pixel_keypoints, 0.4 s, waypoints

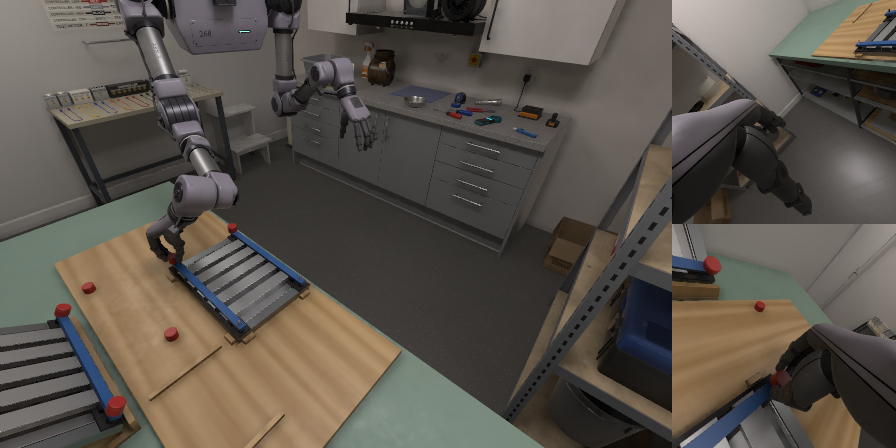R -417 83 825, -2 81 59, -97 -16 18, 19, tips 15 29 124, 22 63 125, 5 63 125, -12 43 56, -28 40 51. L 54 -277 1082, -2 80 60, -55 -50 66, 96, tips 15 12 123, 26 -105 124, 5 -106 125, -16 -106 122, -40 -102 103. Base. Camera 634, 2 -80 -60

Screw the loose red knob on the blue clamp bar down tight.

R323490502347545513328549492t499498500i500502499m500502500r500500500l500500500 L517320500t500500500 B500500500
